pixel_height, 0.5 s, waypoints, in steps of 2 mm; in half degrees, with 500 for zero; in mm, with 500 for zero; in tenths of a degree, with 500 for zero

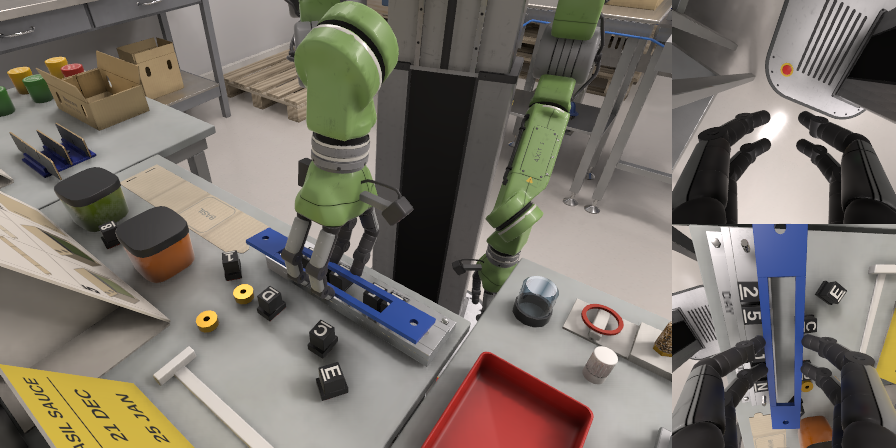R -17 386 375, -9 99 -12, -63 -15 -77, 39, tips 18 -27 146, 18 27 146, -18 27 146, -18 -27 146. L 301 740 605, 0 100 0, 5 0 100, 30, tips 18 23 147, 18 -23 146, -18 -23 146, -18 23 146. Base. Camera 1317, -2 64 77, 100 3 0

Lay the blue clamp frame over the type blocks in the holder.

R348261461499500501485t500511497i500485496m500484496r500515496 L486307289500500500499t500500500i500500501m500500501r500500501 B501500500
